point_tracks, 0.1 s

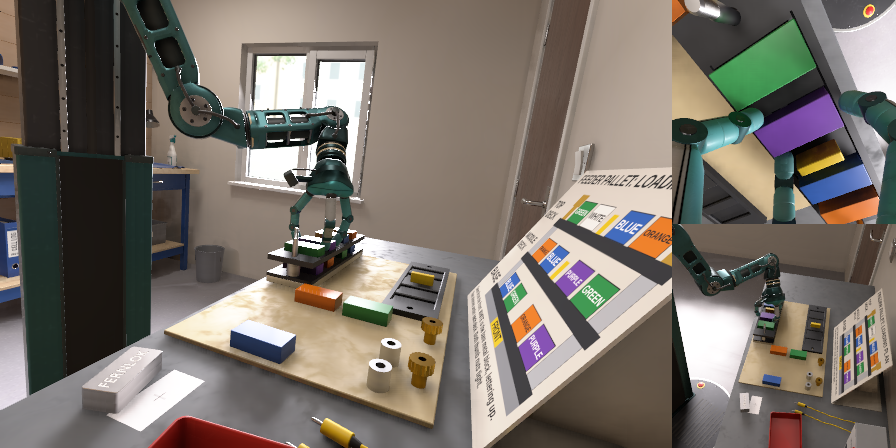R -25 32 705, -11 98 17, -14 -19 97, 63, tips 0 -29 152, 52 30 152, -25 15 152. Base. Camera 235, 10 -98 -17
0: (329.1, 179.6, 0.684)
1: (325.3, 243.7, 0.664)
2: (320.8, 234.3, 0.745)
3: (0.000, -0.029, 0.152)
4: (0.052, 0.030, 0.152)
5: (-0.025, 0.015, 0.152)
base: (0.000, 0.000, 0.000)

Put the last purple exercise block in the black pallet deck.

0: (329.0, 179.7, 0.684)
1: (325.5, 244.3, 0.660)
2: (320.5, 233.9, 0.748)
3: (0.000, -0.033, 0.151)
4: (0.056, 0.032, 0.151)
5: (-0.029, 0.017, 0.152)
